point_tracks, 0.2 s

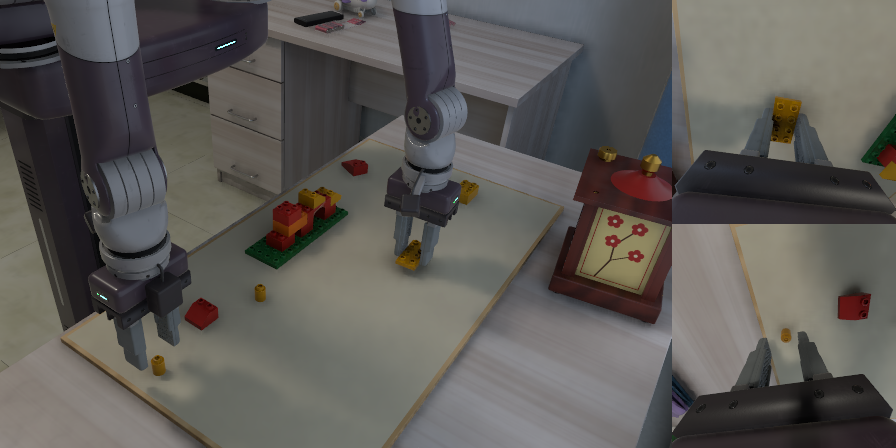R -214 140 705, -6 82 57, 57 -44 69, 37. L 118 39 916, -5 82 57, -86 -33 40, 31. Base. Camera 583, 5 -82 -57
0: (137.9, 262.4, 0.637)
1: (131.5, 357.8, 0.685)
2: (170.1, 329.3, 0.725)
10: (423.8, 180.7, 0.848)
11: (397.9, 243.2, 0.926)
12: (428.5, 254.8, 0.906)
base: (0.000, 0.000, 0.000)

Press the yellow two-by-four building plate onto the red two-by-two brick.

0: (137.9, 262.3, 0.637)
1: (131.4, 357.7, 0.685)
2: (170.0, 329.3, 0.725)
10: (426.2, 164.9, 0.833)
11: (402.6, 230.9, 0.909)
12: (427.7, 240.2, 0.893)
